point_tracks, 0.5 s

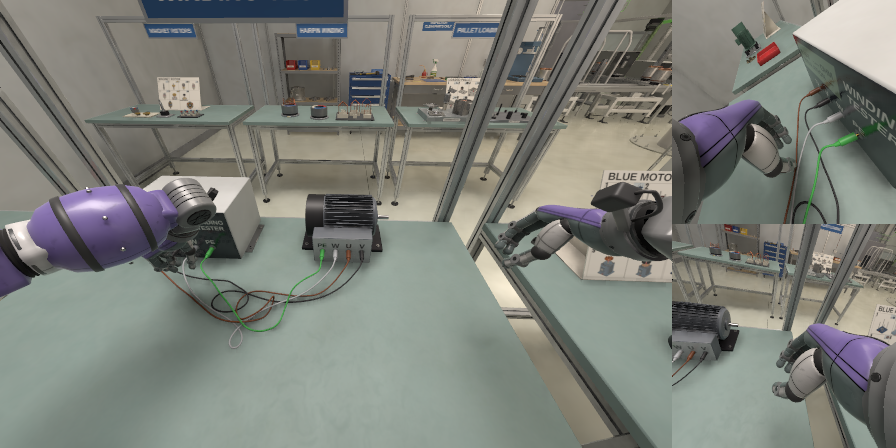R 296 51 384, -34 63 70, 39 -58 72, 23, tips 15 28 124, 24 66 125, 6 66 125, -10 40 66. L -372 100 545, 0 74 67, 100 -3 4, 23, tips 15 -28 124, 24 -66 125, 6 -66 125, -10 -40 66. Base. Camera 522, 0 -78 -63
0: (586.3, 204.3, 0.301)
1: (509.8, 261.3, 0.369)
2: (505.8, 244.4, 0.400)
3: (0.015, 0.028, 0.124)
4: (0.024, 0.066, 0.125)
5: (0.006, 0.066, 0.125)
6: (-0.010, 0.040, 0.066)
10: (155.9, 228.0, 0.465)
11: (191.0, 263.7, 0.546)
12: (173.1, 264.3, 0.544)
13: (0.015, -0.028, 0.124)
14: (0.024, -0.066, 0.125)
15: (0.006, -0.066, 0.125)
16: (-0.010, -0.040, 0.066)
base: (0.000, 0.000, 0.000)

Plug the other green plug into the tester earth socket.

0: (586.3, 204.3, 0.301)
1: (509.8, 261.3, 0.369)
2: (505.7, 244.5, 0.400)
10: (168.6, 218.7, 0.499)
11: (198.7, 254.0, 0.579)
12: (184.3, 254.0, 0.579)
13: (0.015, -0.032, 0.124)
14: (0.024, -0.064, 0.125)
15: (0.006, -0.064, 0.125)
